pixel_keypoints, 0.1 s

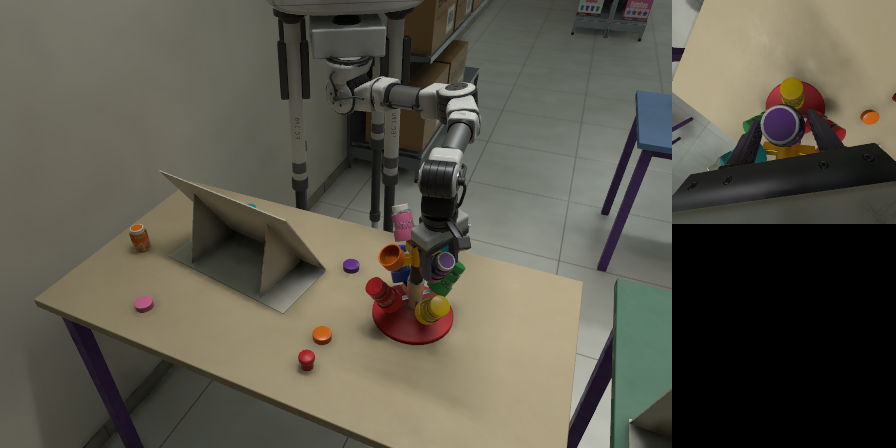R 218 86 1050, 14 75 65, -83 45 -33, 62. Base. Camera 926, -2 -81 -59

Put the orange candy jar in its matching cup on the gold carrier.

R603495496618545497588573497 B500500500
